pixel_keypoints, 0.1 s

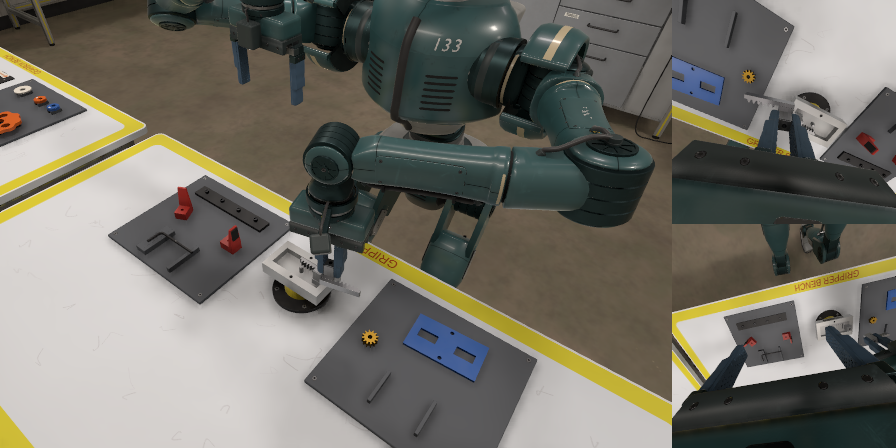R -112 -234 758, -3 73 68, 80 42 -42, 110. L -8 65 694, -2 73 68, -92 -27 26, 16. Base. Camera 1459, 3 -73 -68

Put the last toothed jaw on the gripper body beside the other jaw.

R427182500 L479452538473535532484542536
